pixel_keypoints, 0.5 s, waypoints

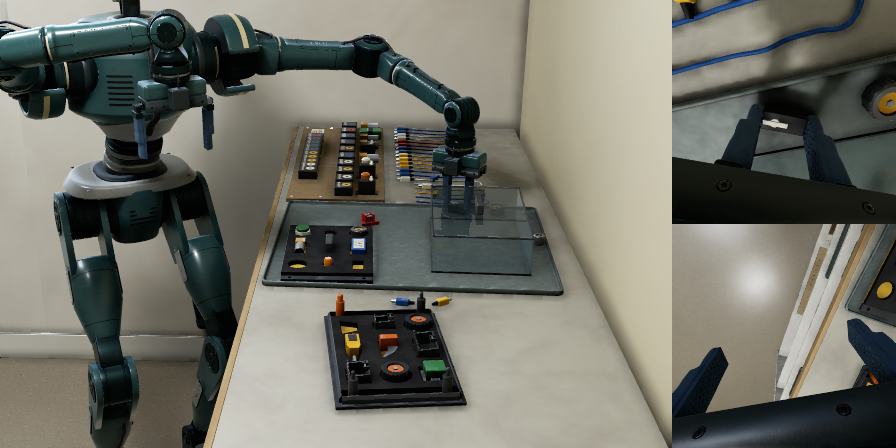R -285 -137 1710, 0 93 37, 88 -17 44, 110. L 270 -47 2139, 0 93 37, 86 19 -47, 37. Base. Camera 772, 0 -93 -37

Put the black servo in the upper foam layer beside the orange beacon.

R336285500 L623361492624440496616437488 B500500500
